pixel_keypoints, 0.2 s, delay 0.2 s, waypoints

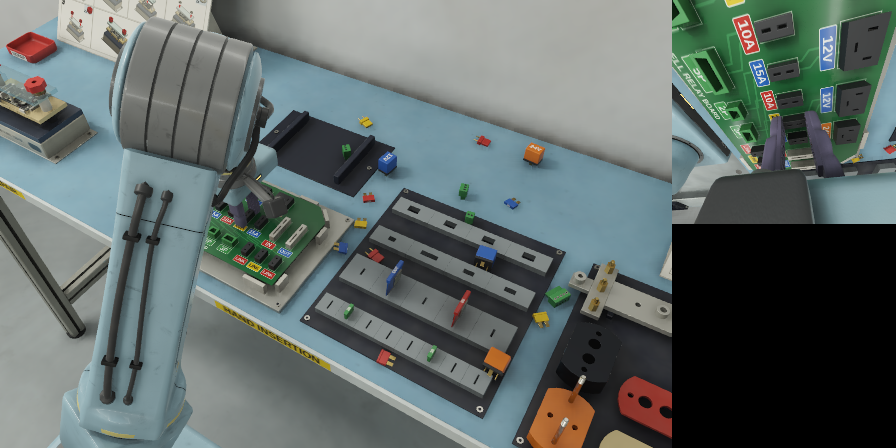R -141 -11 915, 5 67 74, 53 -64 55, 22. Camera 703, -5 -67 -74

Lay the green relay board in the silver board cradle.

R393402505403496511412484499
